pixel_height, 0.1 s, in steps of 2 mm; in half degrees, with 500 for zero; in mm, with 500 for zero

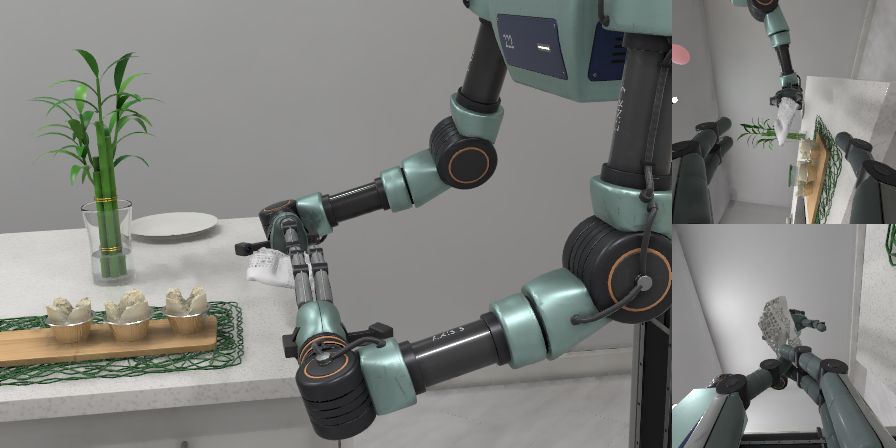R -72 373 1252, 12 -5 -99, 7 100 -4, 0, tips 0 -1 144, 12 2 146, -12 4 148. L -50 384 1097, -15 -8 99, 0 100 8, 114, tips 0 66 146, 12 -65 147, -12 -65 147. Camera 1415, -1 25 97, 100 4 0

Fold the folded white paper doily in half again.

R294248528497500492500t500517490i500485492m500482491 L307288521508497501483t500492500i500511500m500511500
